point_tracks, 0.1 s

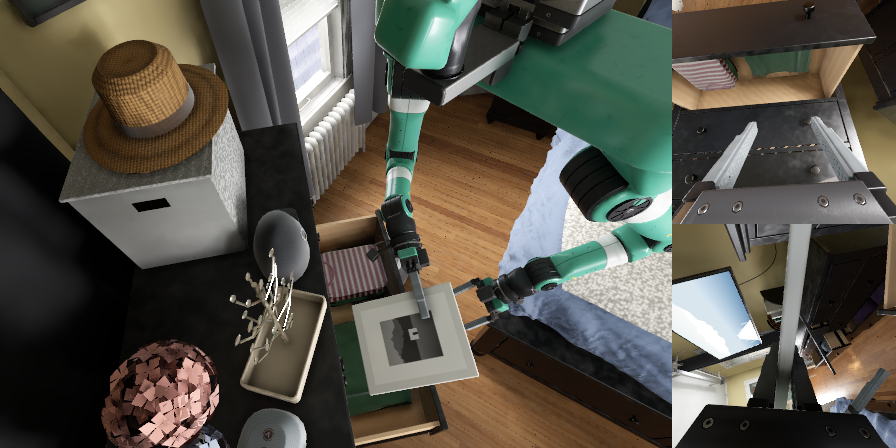R 190 191 763, 19 91 -36, 31 29 90, 14. L 304 237 940, -70 51 51, 18 81 -56, 80. Base. Camera 1354, -6 -56 -83
0: (409.0, 258.8, 0.806)
1: (422.9, 311.3, 0.748)
2: (424.3, 312.4, 0.779)
10: (491.6, 294.3, 0.879)
11: (456.9, 331.0, 0.912)
12: (443.3, 295.1, 0.968)
base: (0.000, 0.000, 0.000)

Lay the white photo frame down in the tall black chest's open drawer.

0: (408.7, 260.3, 0.813)
1: (422.7, 312.7, 0.760)
2: (423.5, 313.3, 0.778)
10: (490.8, 295.4, 0.885)
11: (456.3, 331.9, 0.918)
12: (442.8, 296.1, 0.974)
